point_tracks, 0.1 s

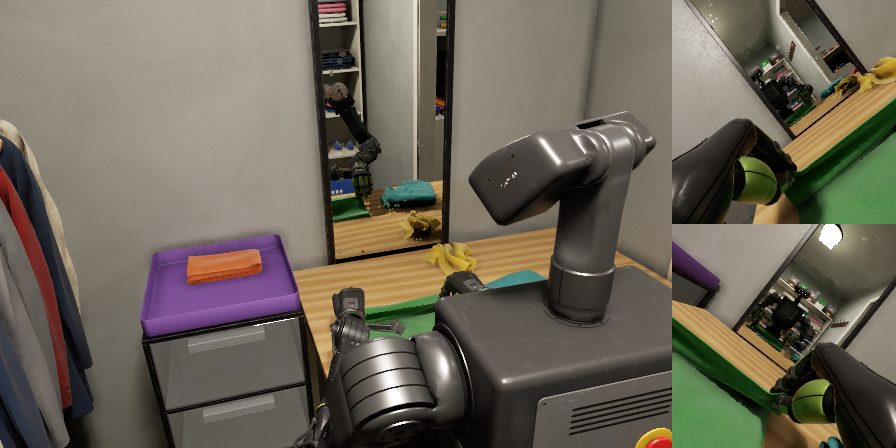R 286 193 1332, -22 46 86, -35 -86 37, 0, tips 15 41 125, 23 52 126, 4 50 126, -12 47 122, -28 49 109. L 52 223 1297, 5 43 90, 4 90 -43, 0, tips 15 -44 123, 22 -53 126, 4 -50 125, -13 -47 122, -27 -49 109. Base. Camera 1580, -6 -92 -40
0: (465.2, 280.5, 1.229)
1: (446.6, 300.9, 1.328)
2: (443.3, 293.9, 1.335)
3: (0.015, 0.041, 0.125)
4: (0.023, 0.052, 0.126)
5: (0.004, 0.050, 0.126)
6: (-0.012, 0.047, 0.122)
7: (-0.028, 0.049, 0.109)
10: (355.0, 297.1, 1.188)
11: (355.8, 314.9, 1.292)
12: (355.4, 307.2, 1.301)
13: (0.015, -0.044, 0.123)
14: (0.022, -0.053, 0.126)
15: (0.004, -0.050, 0.125)
16: (-0.013, -0.047, 0.122)
17: (-0.027, -0.049, 0.109)
base: (0.000, 0.000, 0.000)

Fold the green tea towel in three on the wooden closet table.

0: (468.7, 288.6, 1.217)
1: (448.9, 307.3, 1.318)
2: (445.7, 300.1, 1.325)
3: (0.017, 0.062, 0.117)
4: (0.020, 0.040, 0.122)
5: (0.005, 0.044, 0.123)
10: (356.8, 305.1, 1.177)
11: (357.3, 321.1, 1.283)
12: (356.8, 313.2, 1.291)
13: (0.020, -0.073, 0.107)
14: (0.019, -0.031, 0.116)
15: (0.005, -0.042, 0.121)
16: (-0.013, -0.048, 0.122)
